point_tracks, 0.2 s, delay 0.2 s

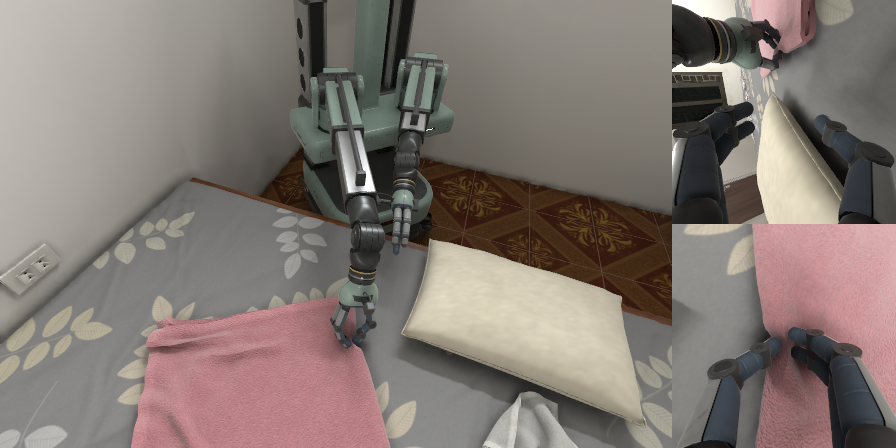R 36 264 773, -13 96 24, -95 -5 -30, 8, tips 0 -12 146, 12 13 147, -12 14 147. L 160 54 863, -16 93 -32, 6 34 94, 65, tips 0 42 145, 12 -41 147, -12 -40 147. Camera 775, 1 -69 -73
0: (358.3, 290.1, 0.744)
1: (356.3, 337.1, 0.777)
2: (344.9, 337.7, 0.769)
3: (0.000, -0.012, 0.146)
4: (0.012, 0.013, 0.147)
5: (-0.012, 0.014, 0.147)
10: (401.4, 201.6, 0.902)
11: (395.2, 248.4, 0.903)
12: (398.8, 239.2, 0.823)
13: (0.000, 0.042, 0.145)
14: (0.012, -0.041, 0.147)
15: (-0.012, -0.040, 0.147)

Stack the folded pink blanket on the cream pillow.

0: (357.0, 290.5, 0.743)
1: (353.4, 337.7, 0.776)
2: (345.3, 338.1, 0.770)
3: (0.000, -0.010, 0.145)
4: (0.012, 0.003, 0.146)
5: (-0.012, 0.004, 0.147)
10: (401.4, 201.7, 0.902)
11: (395.1, 248.5, 0.903)
12: (398.8, 239.3, 0.823)
13: (0.000, 0.043, 0.145)
15: (-0.012, -0.041, 0.147)
